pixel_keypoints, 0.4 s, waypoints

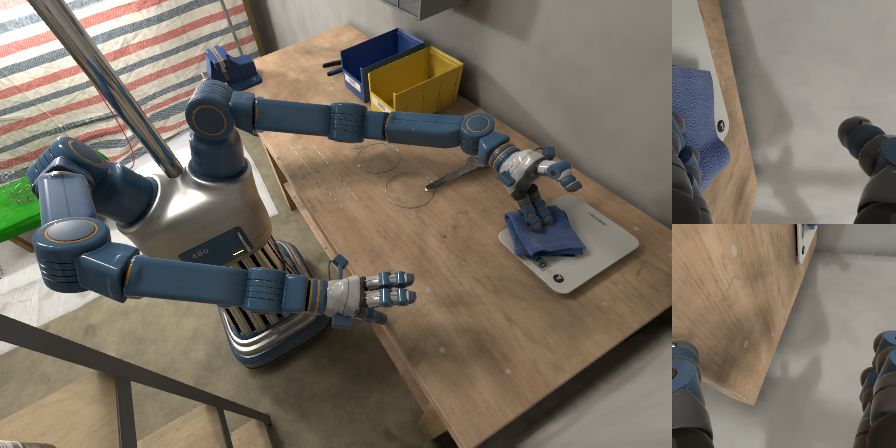R 94 143 574, 98 14 12, 18 -58 -80, 115, tips 0 -71 116, 15 71 117, -15 70 117. L 418 -47 614, 46 71 -53, -11 -54 -83, 103, tips 0 49 116, 15 -76 114, -15 -76 115. Camera 642, -14 -59 -80

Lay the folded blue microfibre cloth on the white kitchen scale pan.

R486607500t500500500i500500500m500500500 L671402494734425489703488498t500500500i500499500m500498499
